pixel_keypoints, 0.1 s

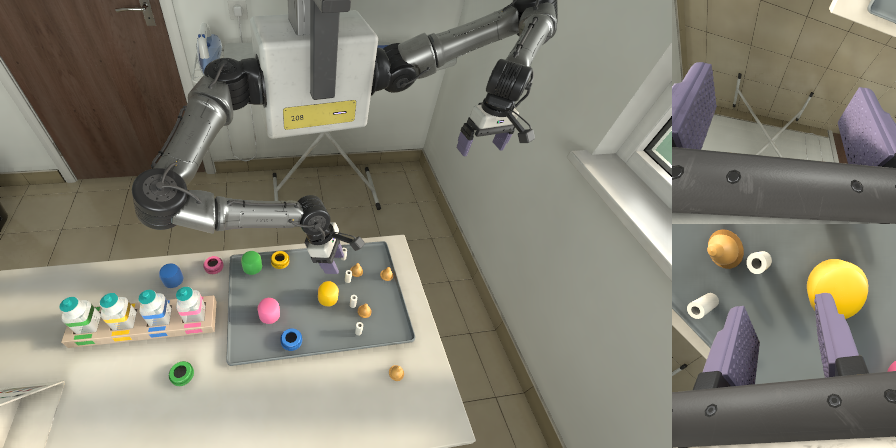R -7 100 1010, 29 70 65, -27 71 -65, 44. L 364 -198 951, -5 65 76, -96 18 -22, 94. Base. Camera 940, 5 -65 -76

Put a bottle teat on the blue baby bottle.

R513510511521539519519568519 L661317500623386500663377500 B500500500
